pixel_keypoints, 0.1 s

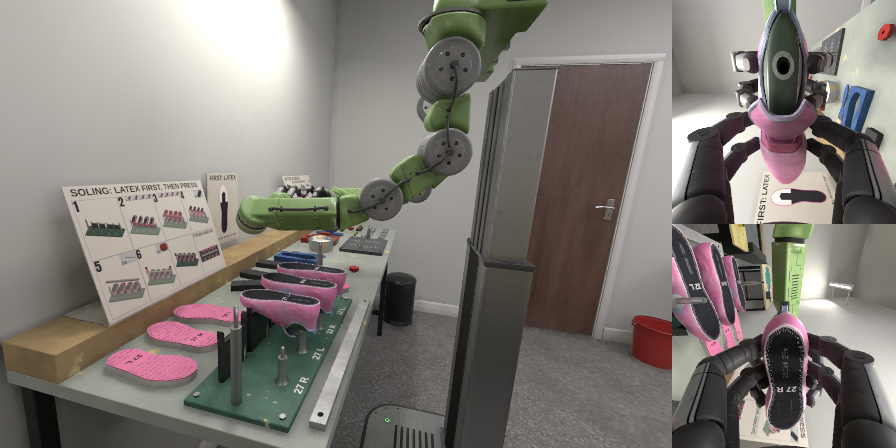R -85 -58 984, -36 17 -92, 3 -98 -19, 35, tips 18 -24 146, 18 27 146, -18 30 146, -18 -24 146. L -138 -63 995, 24 -16 96, -5 98 18, 42, tips 18 26 146, 18 -32 146, -18 -34 146, -18 34 146. Base. Camera 1219, 5 -98 -18

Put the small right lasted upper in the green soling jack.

R487465499472479498473463501t500512496i500483495m500484496r500517494 L441476500456480498457459501t500498500i500502500m500502500r500497500 B500500500
